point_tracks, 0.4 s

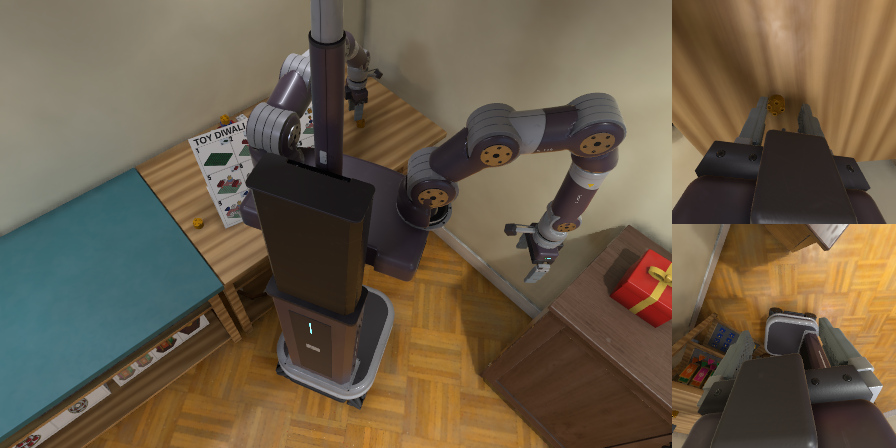R 515 102 1153, -1 55 83, -4 83 -55, 94. L 71 -412 1572, -1 56 83, -35 -78 52, 45. Base. Camera 1148, 0 -55 -83
0: (544.1, 237.6, 1.053)
1: (521.4, 242.7, 1.185)
2: (530.3, 279.9, 1.122)
10: (355.9, 84.0, 1.473)
11: (351.0, 105.3, 1.589)
12: (357.6, 116.8, 1.555)
base: (0.000, 0.000, 0.000)

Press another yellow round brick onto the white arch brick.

0: (544.0, 237.6, 1.053)
1: (521.3, 242.6, 1.185)
2: (530.2, 279.9, 1.122)
10: (362.1, 88.9, 1.485)
11: (357.2, 109.5, 1.602)
12: (363.6, 121.0, 1.568)
